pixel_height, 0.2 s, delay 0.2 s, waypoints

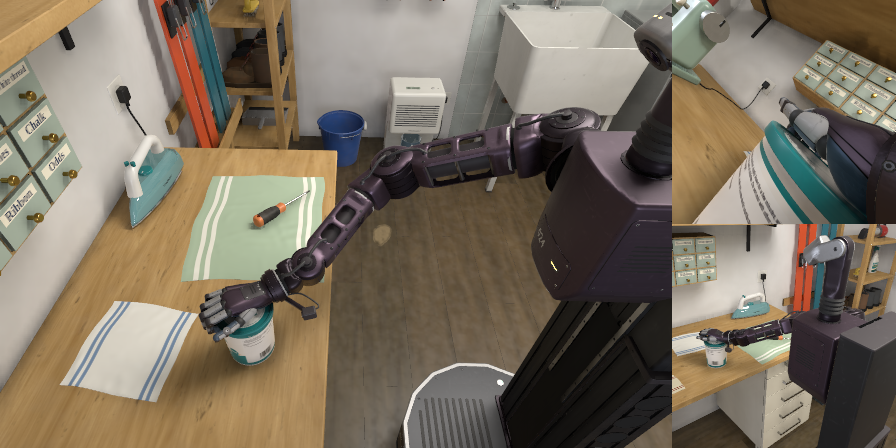R -210 686 418, -57 76 -31, -67 -65 -36, 0, tips 52 81 67, 19 60 84, 4 60 88, -11 59 85, -27 58 75. Camera 786, 0 69 72, 100 0 0

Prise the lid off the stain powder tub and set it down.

R220332103500500500500t497501500i500497498m500497498r500497498l501497498
